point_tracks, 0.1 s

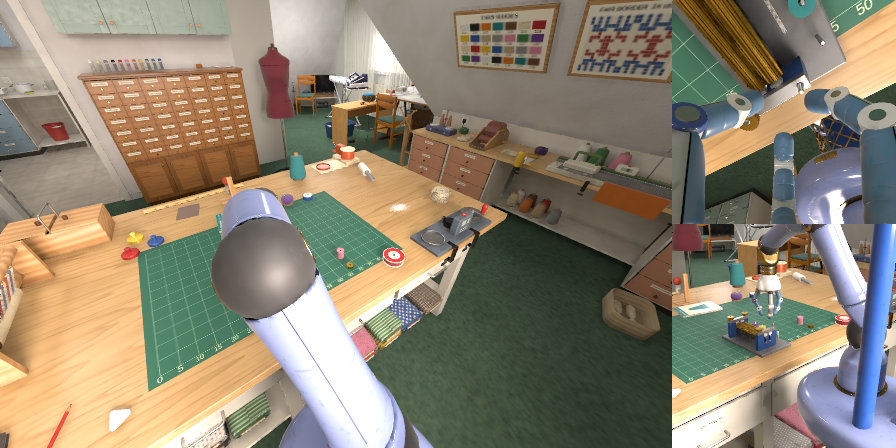R -163 159 692, 0 80 60, 88 29 -38, 38, tips 0 -27 147, 24 13 146, -24 13 147. Camera 689, 0 -80 -60
0: (270.2, 247.8, 0.620)
1: (268.8, 275.7, 0.703)
2: (285.1, 283.5, 0.681)
3: (0.000, -0.027, 0.147)
4: (0.024, 0.013, 0.146)
5: (-0.024, 0.013, 0.147)

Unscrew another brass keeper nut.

0: (264.8, 250.9, 0.611)
1: (265.3, 277.6, 0.697)
2: (279.2, 287.9, 0.669)
